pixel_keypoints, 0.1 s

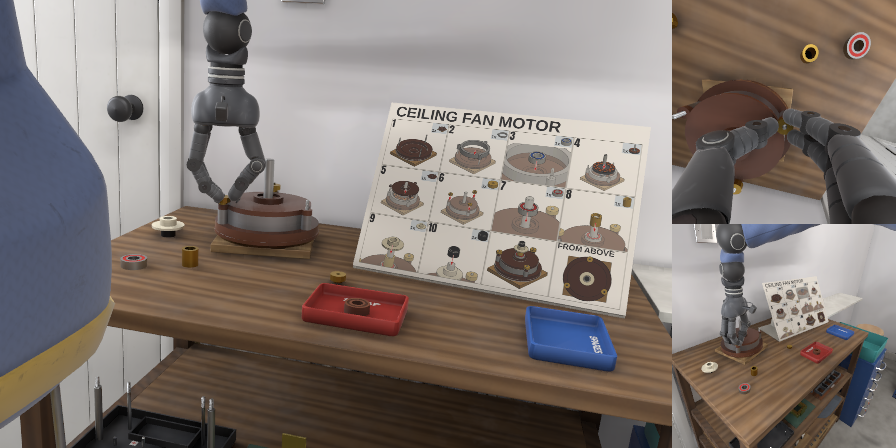R -192 -59 1102, -7 96 27, -100 -6 -4, 8, tips 0 -19 176, 15 8 176, -15 15 178. Base. Camera 350, 7 -96 -26

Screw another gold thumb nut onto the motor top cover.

R389345502392450498383448506t500509497i500499500m500489497 B500500500
